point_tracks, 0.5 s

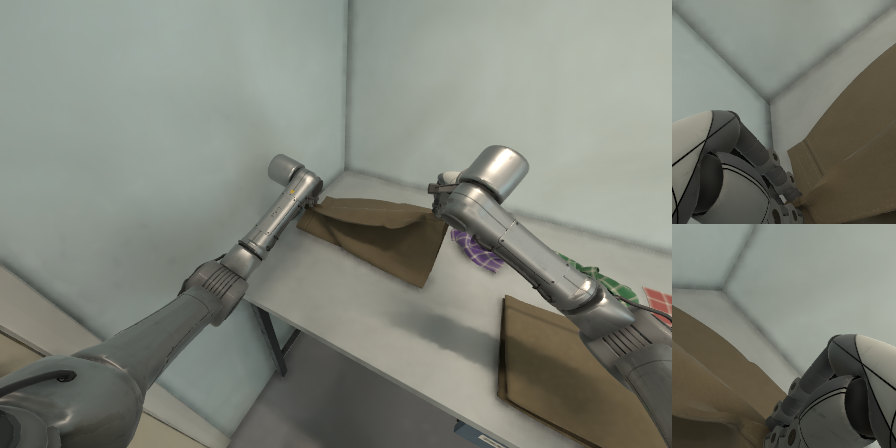R 262 -34 641, 2 64 77, 12 -76 63, 0, tips 17 41 135, 23 57 136, 6 58 135, -11 52 132. L -83 -77 885, -2 66 75, -35 70 -62, 0, tips 17 -41 135, 24 -57 136, 5 -56 136, -11 -51 132. Base. Head 9 40. Camera 1413, 0 -76 -65
0: (453.4, 172.3, 0.549)
1: (438.0, 212.5, 0.635)
2: (436.9, 206.8, 0.648)
3: (0.017, 0.041, 0.135)
4: (0.023, 0.057, 0.136)
5: (0.006, 0.058, 0.135)
6: (-0.011, 0.052, 0.132)
10: (309.3, 173.8, 0.794)
11: (310.2, 203.0, 0.878)
12: (312.6, 199.4, 0.891)
13: (0.017, -0.041, 0.135)
14: (0.024, -0.057, 0.136)
15: (0.005, -0.056, 0.136)
16: (-0.011, -0.051, 0.132)
base: (0.000, 0.000, 0.000)
head: (0.150, 0.700)

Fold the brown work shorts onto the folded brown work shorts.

0: (453.6, 172.3, 0.550)
1: (438.2, 212.5, 0.636)
2: (437.1, 206.8, 0.648)
3: (0.021, 0.076, 0.119)
4: (0.021, 0.036, 0.128)
5: (0.006, 0.048, 0.130)
10: (309.5, 173.8, 0.795)
11: (310.4, 203.0, 0.879)
12: (312.7, 199.3, 0.892)
13: (0.021, -0.074, 0.119)
14: (0.021, -0.038, 0.127)
15: (0.005, -0.045, 0.131)
base: (0.090, -0.034, -0.002)
head: (0.152, 0.702)
